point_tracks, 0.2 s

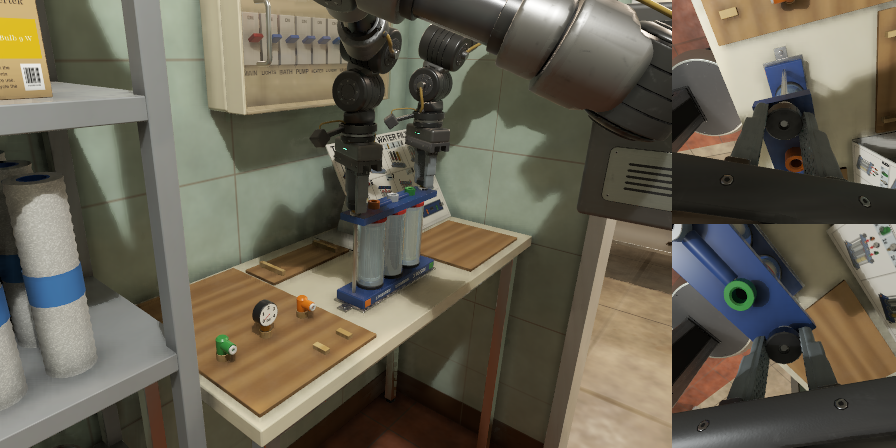R 199 -100 1087, -1 94 34, -36 -32 88, 30. L 39 -39 915, -1 94 34, -38 -31 87, 31. Base. Camera 481, 1 -94 -34
0: (426.8, 125.3, 1.046)
1: (428.7, 181.4, 1.065)
2: (417.3, 176.2, 1.109)
10: (356.6, 139.6, 0.874)
11: (349.8, 198.9, 0.937)
12: (360.9, 206.3, 0.893)
base: (0.000, 0.000, 0.000)

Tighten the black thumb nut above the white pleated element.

0: (426.7, 125.4, 1.046)
1: (423.2, 181.2, 1.067)
2: (422.6, 176.7, 1.106)
10: (356.6, 139.7, 0.875)
11: (355.8, 199.5, 0.934)
12: (354.3, 205.8, 0.896)
